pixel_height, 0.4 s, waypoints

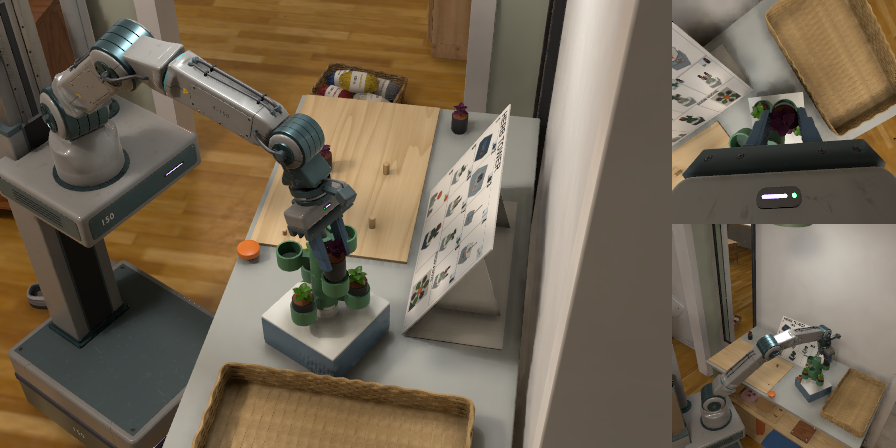R -37 1121 1097, 23 95 -19, -64 0 -76, 38. Camera 1399, -2 69 72, 100 3 0

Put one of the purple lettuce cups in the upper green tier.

R334264257499501500492
